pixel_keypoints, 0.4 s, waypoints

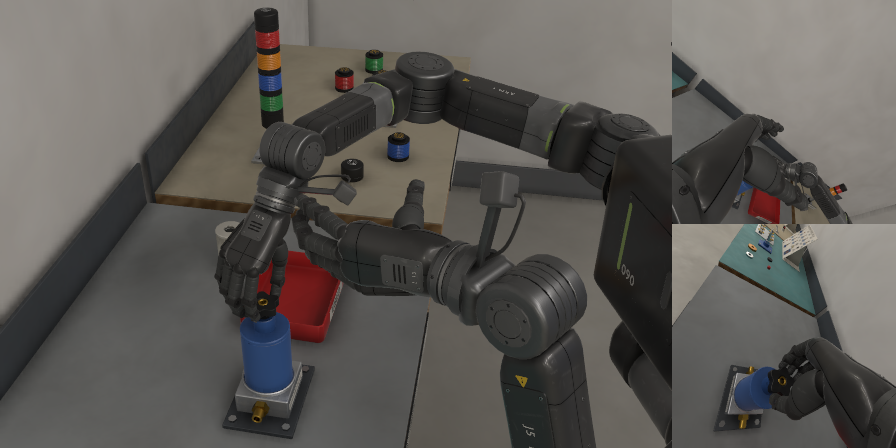R -104 111 1142, 1 82 57, -55 48 -68, 39, tips 15 20 124, 21 75 126, 3 74 126, -12 67 122, -28 69 109. L 25 -25 803, -17 -51 85, 98 -18 9, 96, tips 15 12 123, 21 -106 124, 4 -106 125, -13 -107 122, -28 -104 102. Camera 1775, -1 -82 -57

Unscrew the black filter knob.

R424512501436593505422635495t500496500i500504500m500503500r500504500l500504500 L551558499579447499469476499
